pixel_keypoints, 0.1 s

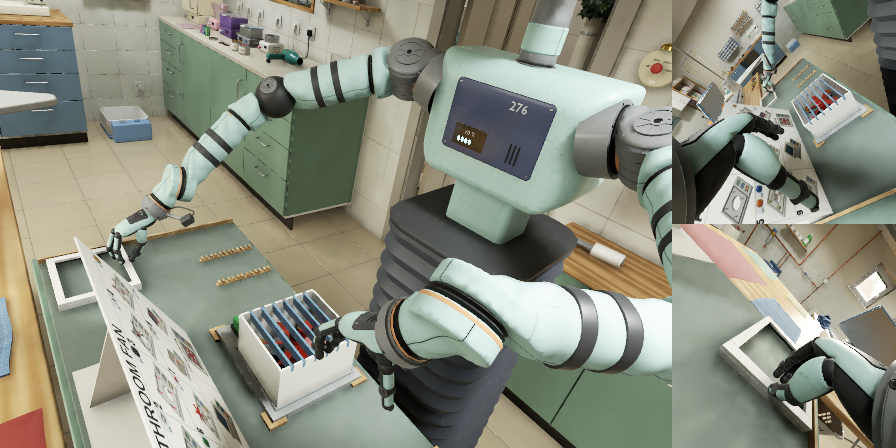R -462 75 970, -27 88 40, -77 5 -64, 9, tips 13 29 104, 17 49 105, 4 50 106. L 22 175 515, -14 85 51, 71 44 -55, 81, tips 13 10 103, 18 -89 104, 3 -90 105. Base. Camera 1512, 14 -85 -51

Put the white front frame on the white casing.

R296479502300549504283552499t500495500i500506500m500505500 L536604500 B500500500
